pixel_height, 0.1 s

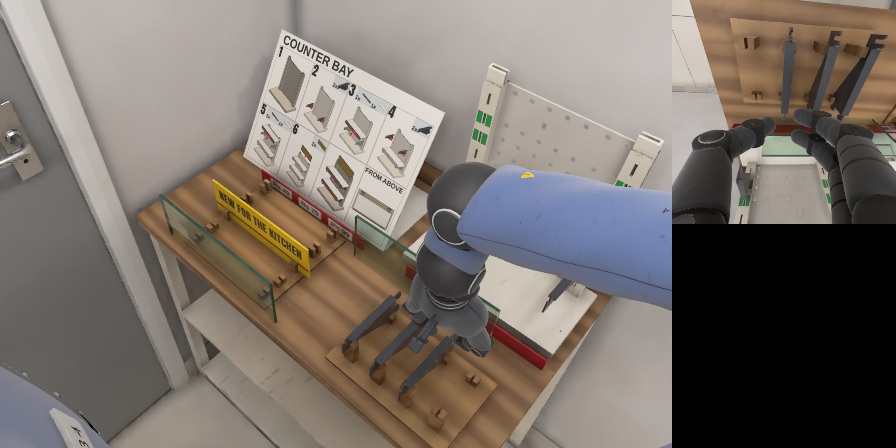R 173 788 480, 16 95 26, -74 -6 67, 21, tips 0 -23 176, 15 21 178, -15 21 178. Camera 934, 0 75 66, 100 0 0

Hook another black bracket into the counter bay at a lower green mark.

R440338125500500501500t500500500i500500500m500500500
